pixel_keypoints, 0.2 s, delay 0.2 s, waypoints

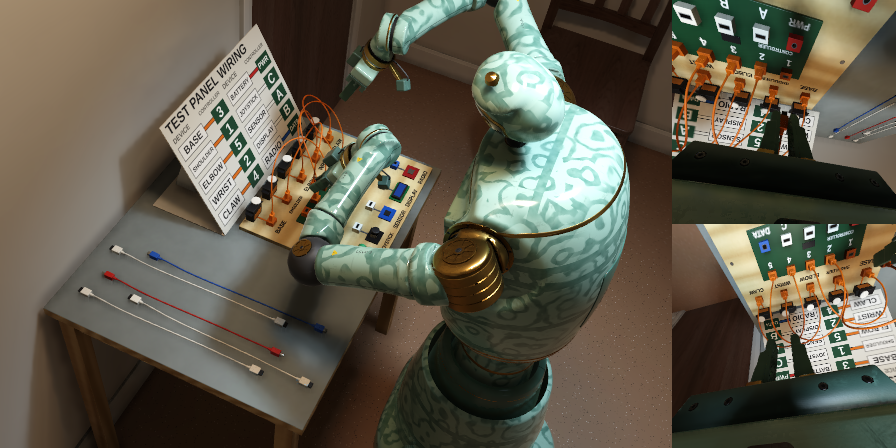R 27 -299 1818, -46 44 78, -42 66 -62, 20. L -40 -88 1783, -61 33 73, -41 66 -63, 12. Base. Camera 1433, 9 -65 -76

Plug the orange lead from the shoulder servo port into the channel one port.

R538251501516291501508306501 L508437532474468533478460528 B500500500
